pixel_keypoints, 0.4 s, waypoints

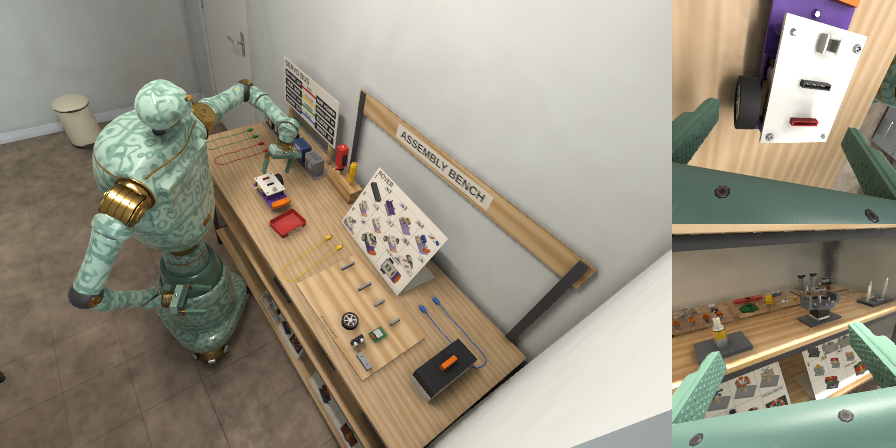R -511 298 1428, 98 7 16, 9 61 -79, 110. L -270 -241 1631, -36 75 55, -75 12 -65, 109. Base. Camera 2033, 9 -67 -74

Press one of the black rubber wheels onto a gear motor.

R338610500 L446386504426421505450420504 B500500500
